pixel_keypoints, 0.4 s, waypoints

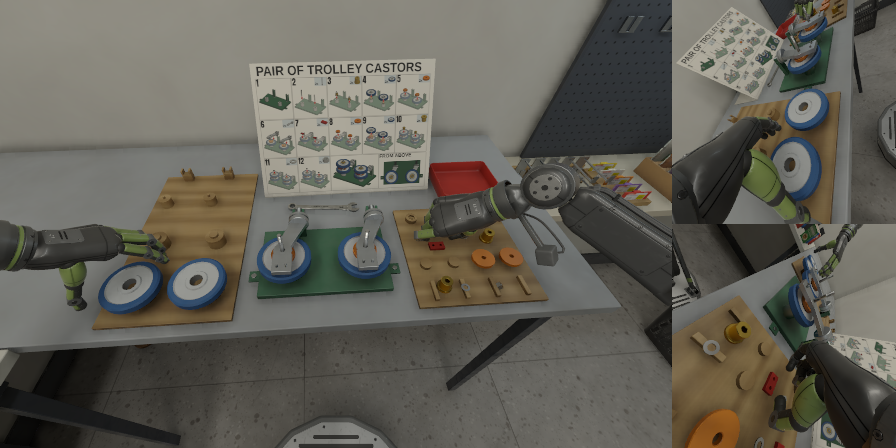R 213 30 601, -3 35 94, -100 6 -5, 24, tips 16 20 107, 17 74 108, 6 43 74, -10 41 66, -21 39 60. L -363 97 490, 0 66 75, -72 52 -46, 96, tips 15 19 119, 21 -113 120, 4 -114 121, -12 -114 117, -28 -111 97. Base. Head 0 48. Camera 490, 0 -67 -74

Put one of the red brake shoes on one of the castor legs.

R620503535607529529585531529t500499500i500500500m500500500r500500500l500500499 L242517500254614502322554498t500501500i500500499m500500500l500500500 B500500500 E501499
